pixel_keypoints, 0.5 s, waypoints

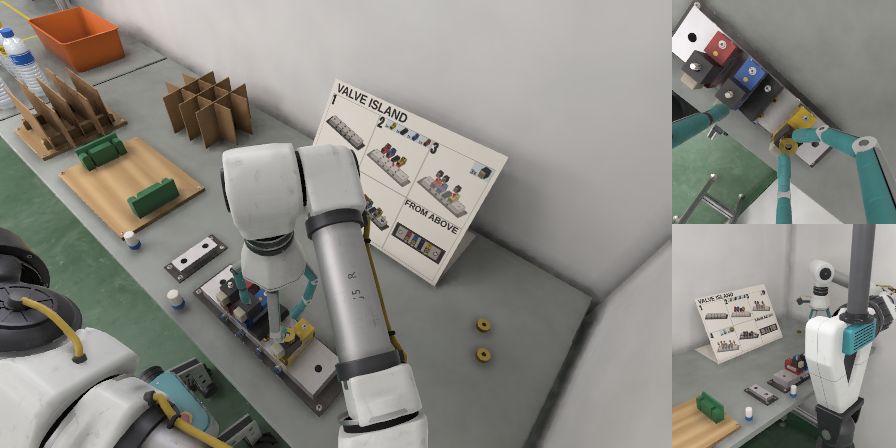R -85 153 611, -2 67 74, 87 38 -31, 62, tips 0 -76 201, 15 9 200, -16 9 199. Base. Camera 696, 2 -66 -75

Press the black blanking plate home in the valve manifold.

R438553533420619506472622544t500493500i500500500m500500500 B500500500
